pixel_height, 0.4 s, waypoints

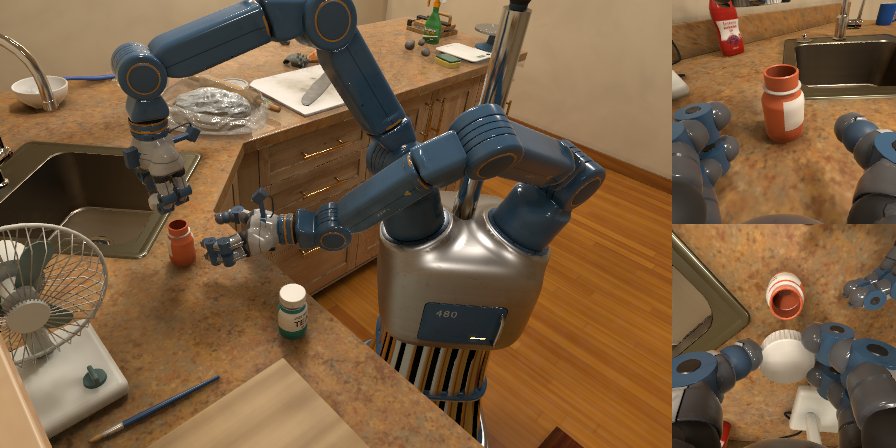R -280 478 711, 1 100 0, 73 -1 -68, 29, tips 0 -27 115, 16 21 116, -17 28 117. L -189 572 724, -99 14 1, 1 0 100, 73, tips 0 49 116, 15 -47 117, -15 -47 117. Camera 641, 4 60 80, 100 -6 0

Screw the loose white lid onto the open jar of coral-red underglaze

R162193163501500501485t500513494i494491495m508485493 L217233067500500500501t500500500i500499500m500499500
